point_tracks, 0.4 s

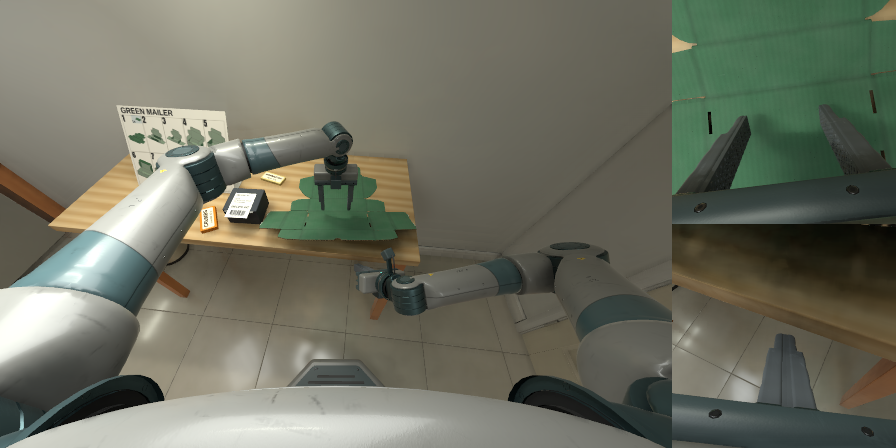R 74 146 745, -34 -5 94, 94 -2 34, 0. L -1 -64 790, 0 61 80, 100 0 0, 80. Base. Head 0 52. Camera 1470, 0 -61 -79
0: (375.7, 277.0, 0.632)
1: (354.5, 267.2, 0.742)
2: (359.9, 266.7, 0.748)
10: (334.9, 179.0, 0.695)
11: (349.0, 204.9, 0.790)
12: (320.7, 204.8, 0.790)
base: (0.000, 0.000, 0.000)
head: (0.001, 0.907)

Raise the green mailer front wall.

0: (375.7, 277.1, 0.632)
1: (354.5, 267.2, 0.742)
2: (360.0, 266.7, 0.748)
10: (334.8, 189.4, 0.680)
11: (349.3, 214.8, 0.775)
12: (320.4, 214.7, 0.775)
head: (-0.001, 0.907)
